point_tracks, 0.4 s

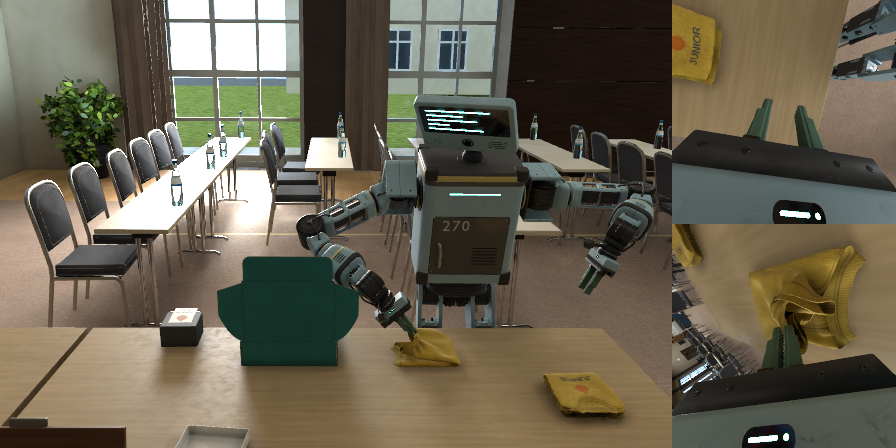R 241 339 1843, 66 72 23, -75 63 18, 4. L 792 203 1846, -43 86 26, -1 -30 96, 33. Base. Camera 941, 1 -96 -29
0: (387.0, 303.8, 1.815)
1: (413.9, 327.5, 1.841)
2: (408.1, 332.0, 1.845)
10: (605.1, 254.7, 1.815)
11: (580.8, 283.4, 1.872)
12: (587.7, 290.1, 1.821)
base: (0.000, 0.000, 0.000)

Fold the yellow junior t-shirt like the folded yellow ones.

0: (385.9, 306.4, 1.819)
1: (410.6, 332.1, 1.845)
2: (405.5, 335.5, 1.849)
